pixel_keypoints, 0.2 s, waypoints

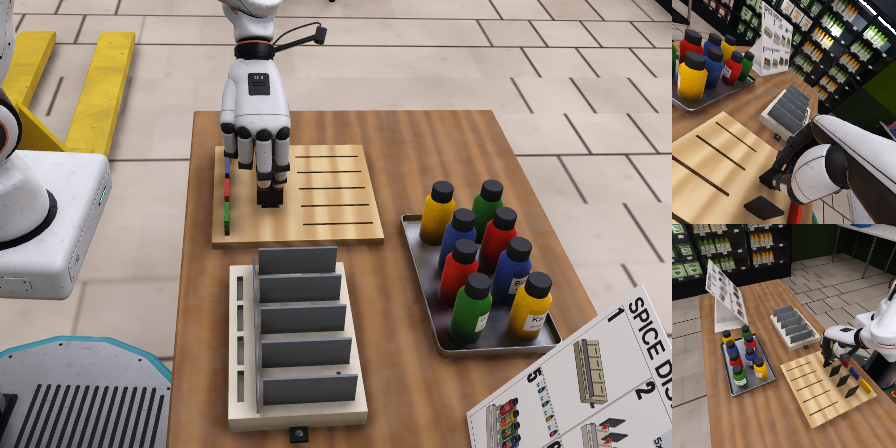R -112 -81 1192, -6 79 61, 14 61 -78, 0, tips 21 56 176, 33 77 178, 8 76 178, -14 57 86, -30 57 78. Base. Camera 1644, 6 -76 -65

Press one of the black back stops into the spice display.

R435321490t503527489i498488495m499486493r500501497l500501498
